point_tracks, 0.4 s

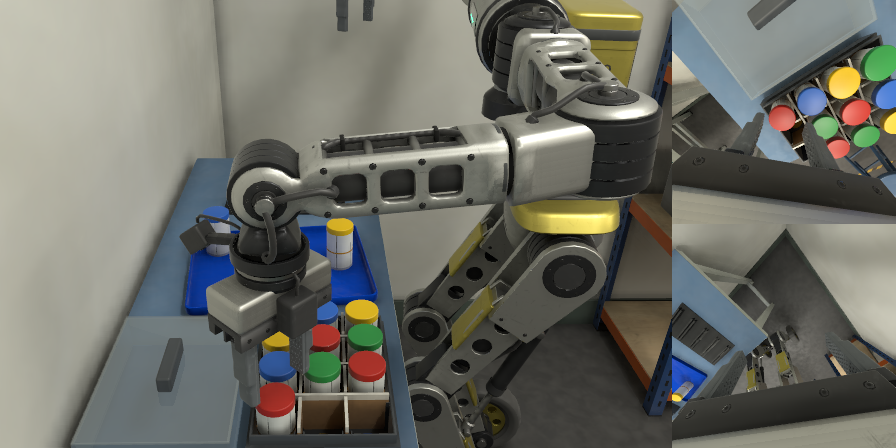R 42 -429 1323, -1 87 49, 47 -43 77, 110. L -60 149 622, -1 88 48, 69 -34 63, 54. Base. Camera 533, 1 -87 -48
0: (356.1, -42.7, 1.265)
1: (340.6, 24.6, 1.273)
2: (368.0, 13.7, 1.373)
10: (269.8, 272.1, 0.564)
11: (301.7, 356.0, 0.646)
12: (244.8, 393.1, 0.598)
base: (0.000, 0.000, 0.000)

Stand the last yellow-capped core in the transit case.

0: (356.1, -42.6, 1.265)
1: (340.6, 24.6, 1.273)
2: (368.0, 13.7, 1.373)
10: (288.1, 220.6, 0.616)
11: (315.5, 304.1, 0.698)
12: (264.3, 334.5, 0.651)
